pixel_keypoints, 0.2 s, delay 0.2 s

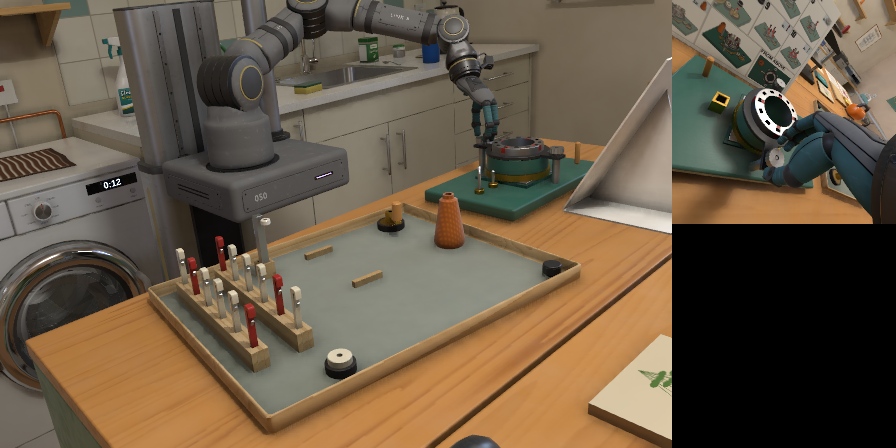R 299 -184 1232, 9 92 37, 26 34 -90, 35, tips 12 16 104, 17 63 105, 3 62 105. Base. Camera 1264, -9 -93 -36

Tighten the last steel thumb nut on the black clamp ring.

R644278503639365497651370506t500507500i501493500m500494500 B500500500
